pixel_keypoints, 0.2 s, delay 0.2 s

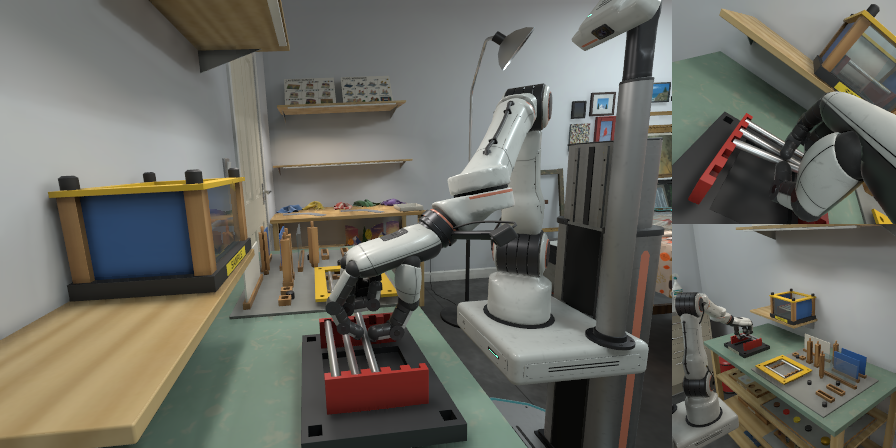R 42 176 508, -20 97 11, -98 -19 -10, 0, tips 25 53 154, 26 80 156, 9 64 89, -14 61 80, -31 60 72. Base. Camera 342, -5 -98 -18

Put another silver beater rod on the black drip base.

R543562501534676501518672500t501505498i500495498m500500500r500500500l501500500
